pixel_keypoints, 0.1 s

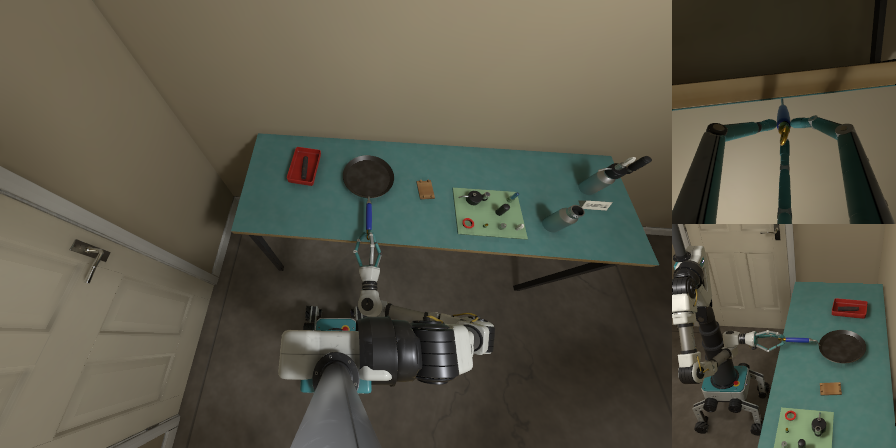R 139 43 1079, 4 -91 41, -81 -27 -52, 26, tips 0 -20 199, 18 8 199, -16 11 199. Base. Camera 1905, 0 -41 -91

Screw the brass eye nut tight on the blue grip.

R533567478539527485526521473t500488501i510507500m489505500 B500500500
